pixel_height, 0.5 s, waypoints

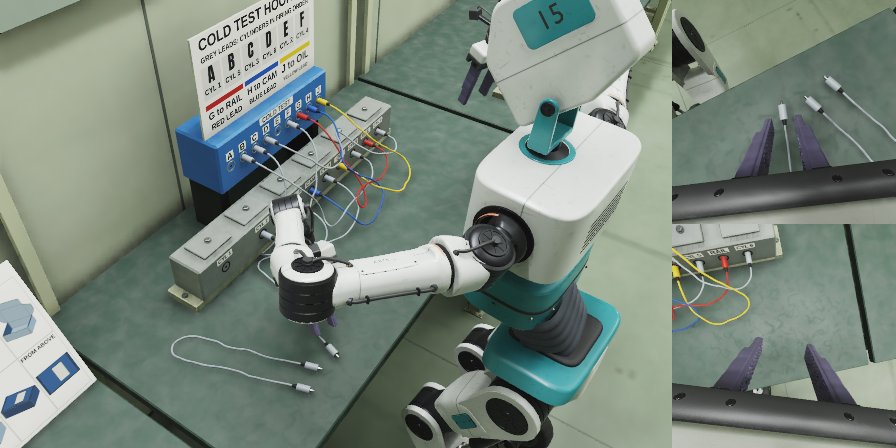R 369 843 1411, -15 97 20, 81 0 59, 64. L -11 1039 814, 27 89 -36, -81 0 -59, 32. Base. Camera 1103, 1 68 73, 100 -1 0

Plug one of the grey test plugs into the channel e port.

R473093261500500500501 L329345016500498500491 B500500500
